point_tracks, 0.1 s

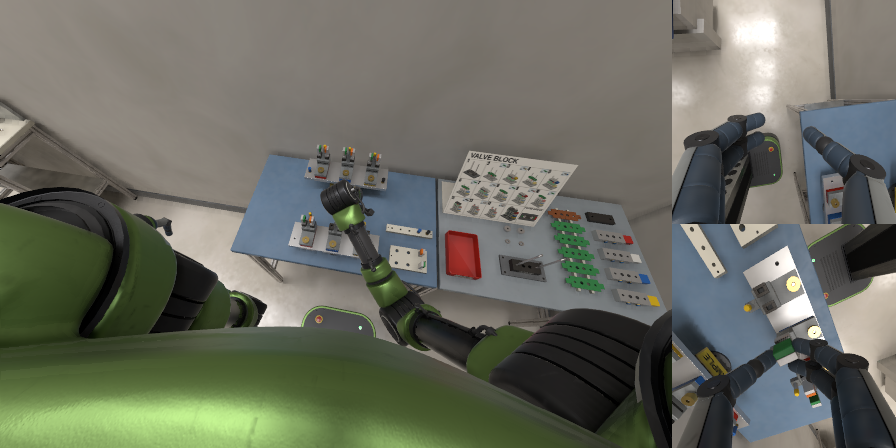R 45 -25 805, 0 44 90, -52 77 -37, 13, tips 0 -16 144, 12 17 147, -12 11 144. L -520 53 669, -21 28 94, 37 -86 34, 41, tips 0 30 145, 12 -29 146, -12 -29 147. Base. Camera 962, 0 -44 -90
0: (349.4, 198.3, 0.697)
1: (349.8, 212.8, 0.812)
2: (345.2, 219.6, 0.799)
3: (0.000, -0.016, 0.144)
4: (0.012, 0.017, 0.147)
5: (-0.012, 0.011, 0.144)
10: (135.8, 230.5, 0.557)
11: (167.3, 231.7, 0.680)
12: (154.1, 249.9, 0.659)
13: (0.000, 0.030, 0.145)
14: (0.012, -0.029, 0.146)
15: (-0.012, -0.029, 0.147)
base: (0.000, 0.000, 0.000)

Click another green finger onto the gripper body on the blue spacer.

0: (332.2, 192.7, 0.706)
1: (333.9, 209.1, 0.818)
2: (331.0, 213.2, 0.810)
3: (0.000, -0.010, 0.142)
4: (0.012, 0.009, 0.144)
5: (-0.012, 0.011, 0.145)
10: (135.7, 230.6, 0.557)
11: (167.3, 231.7, 0.680)
12: (154.1, 250.0, 0.658)
14: (0.012, -0.028, 0.146)
